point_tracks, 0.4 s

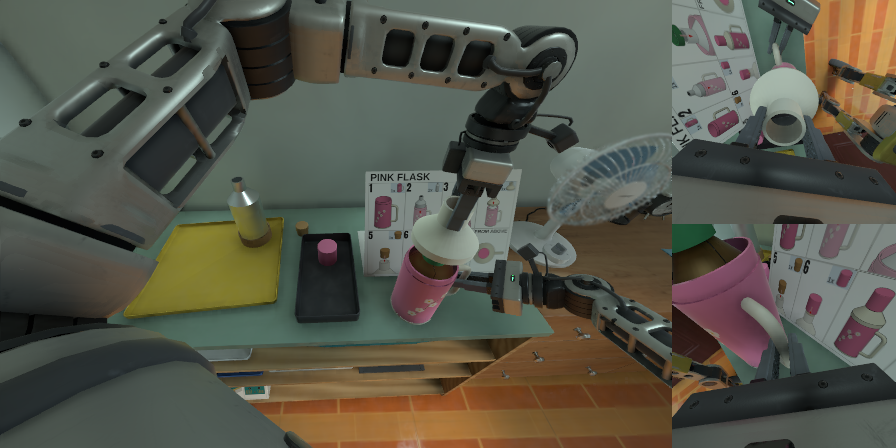R 293 133 541, -74 2 67, 54 -57 62, 14. L 203 -20 383, 0 73 68, -35 64 -69, 48. Base. Head 28 43. Camera 566, 0 -73 -68
0: (520.9, 286.6, 0.461)
1: (455.0, 283.4, 0.531)
2: (457.8, 273.3, 0.552)
10: (486.5, 143.0, 0.301)
11: (454.3, 224.3, 0.359)
12: (453.9, 200.2, 0.406)
base: (0.000, 0.000, 0.000)
head: (0.490, 0.749)

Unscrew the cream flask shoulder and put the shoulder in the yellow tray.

0: (520.7, 287.3, 0.462)
1: (455.5, 282.1, 0.536)
2: (457.2, 276.1, 0.549)
10: (464.4, 126.5, 0.292)
11: (435.4, 210.7, 0.354)
12: (436.6, 190.8, 0.394)
head: (0.488, 0.749)
